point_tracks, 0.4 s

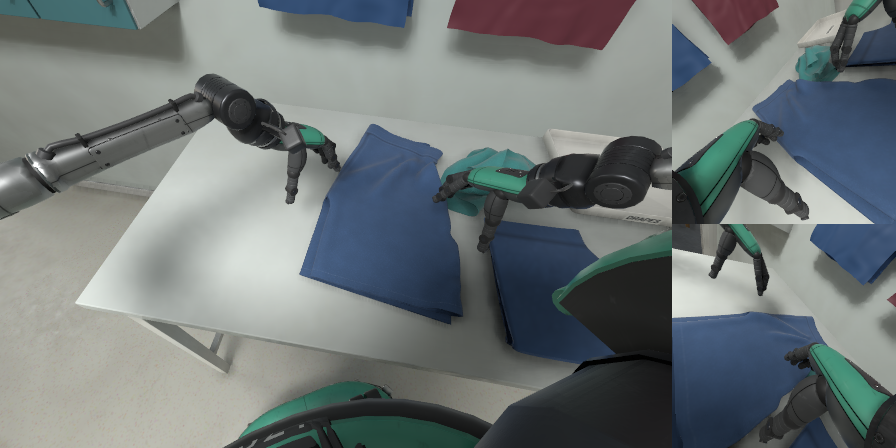R 218 -7 514, -19 63 75, -43 -74 52, 96, tips 15 -12 123, 21 106 124, 4 106 126, -13 107 122, -28 104 102. L -42 -82 554, 8 65 76, -67 59 -44, 96, tips 15 12 123, 21 -106 124, 4 -107 126, -13 -107 122, -28 -104 102. Base. Head -20 49. Camera 508, 4 -58 -81
0: (501.5, 165.5, 0.424)
1: (482.0, 244.6, 0.484)
2: (439.2, 195.9, 0.544)
3: (0.015, -0.012, 0.123)
4: (0.021, 0.106, 0.124)
5: (0.004, 0.106, 0.126)
6: (-0.013, 0.107, 0.122)
7: (-0.028, 0.104, 0.102)
10: (302.2, 121.9, 0.463)
11: (289.8, 196.6, 0.528)
12: (333.3, 164.2, 0.579)
13: (0.015, 0.012, 0.123)
14: (0.021, -0.106, 0.124)
15: (0.004, -0.107, 0.126)
16: (-0.013, -0.107, 0.122)
17: (-0.028, -0.104, 0.102)
base: (0.000, 0.000, 0.000)
head: (-0.351, 0.851)

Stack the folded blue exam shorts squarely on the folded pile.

0: (477.3, 151.1, 0.454)
1: (451.6, 226.3, 0.515)
2: (429.1, 178.5, 0.581)
4: (0.021, 0.105, 0.124)
5: (0.004, 0.106, 0.125)
7: (-0.028, 0.105, 0.102)
10: (325.8, 118.3, 0.487)
11: (316.2, 191.8, 0.550)
12: (349.5, 157.4, 0.606)
14: (0.021, -0.106, 0.125)
